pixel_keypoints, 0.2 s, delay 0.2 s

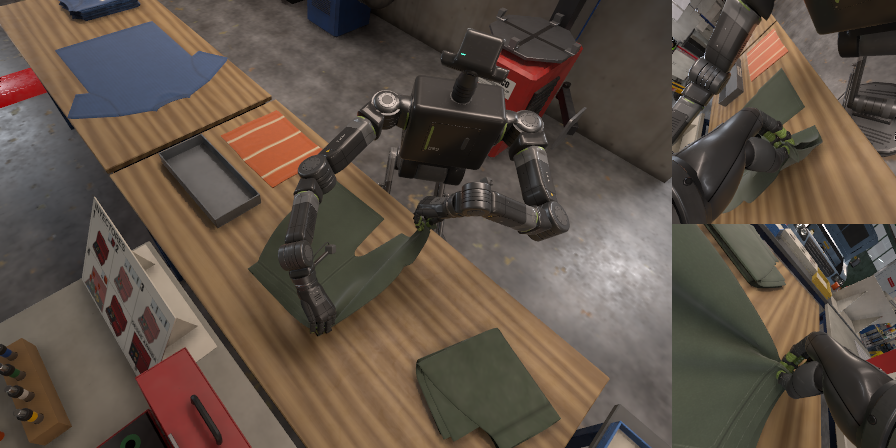R -40 269 1061, -9 69 72, 63 60 -49, 0, tips 15 45 121, 17 62 126, 3 59 125, -12 54 122, -28 56 109. L 277 -1 1142, 0 63 77, 73 53 -44, 0, tips 13 -48 121, 25 -55 125, 3 -59 126, -13 -52 122, -28 -52 110. Base. Camera 1095, 6 -59 -81

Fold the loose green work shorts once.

R489609499484643497487647501t505529483i502477491m501489495r500500500l500500500 L601458499595502499590497499t507472484i494519491m502514493r501501500l500500500 B486484500
